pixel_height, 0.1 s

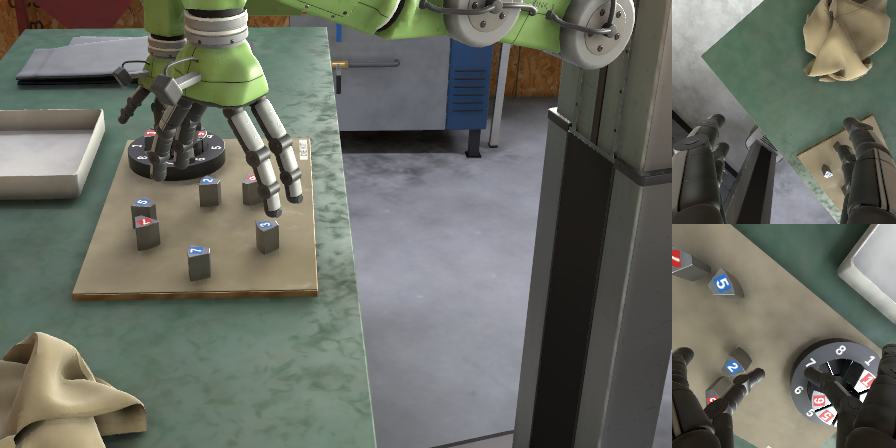R -274 643 1487, -8 99 -7, -65 0 76, 126, tips 18 -98 131, 18 104 128, -18 32 147, -18 -31 147. L -112 438 922, 0 100 0, -84 0 54, 126, tips 18 74 147, 18 -74 147, -18 -74 147, -18 74 147. Base. Camera 739, 0 47 88, 100 -1 0

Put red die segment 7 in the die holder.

R153159097499504499500t500500500i500500500m500500500r500500500 L223179301500500500500 B500500500
